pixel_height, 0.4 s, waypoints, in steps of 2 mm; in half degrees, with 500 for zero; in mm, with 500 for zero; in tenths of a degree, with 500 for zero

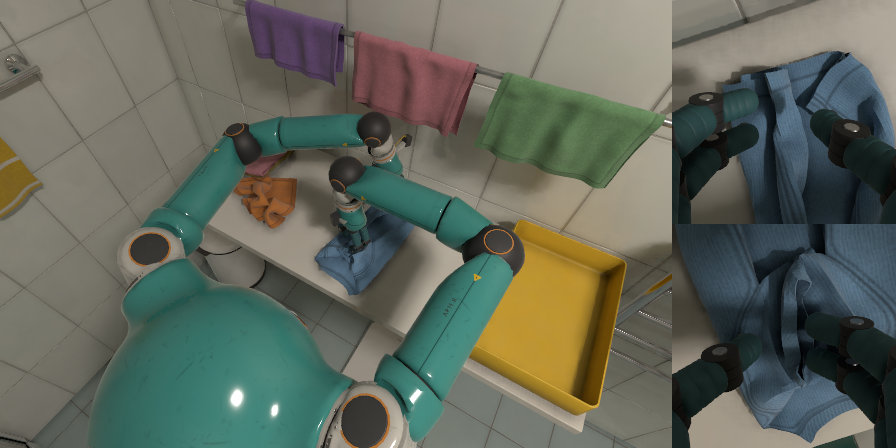R 18 763 539, 4 100 6, 57 3 -82, 25, tips 0 -22 145, 12 20 147, -12 20 147. L 139 732 685, 30 93 19, 59 -3 -80, 30, tips 0 24 146, 12 -23 147, -12 -23 147. Base. Camera 1667, -2 79 61, 100 2 0

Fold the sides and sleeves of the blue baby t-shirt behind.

R338229452504499514507t500495500i500504500m500505500 L388179468502529495501t500500500i500500500m500501500
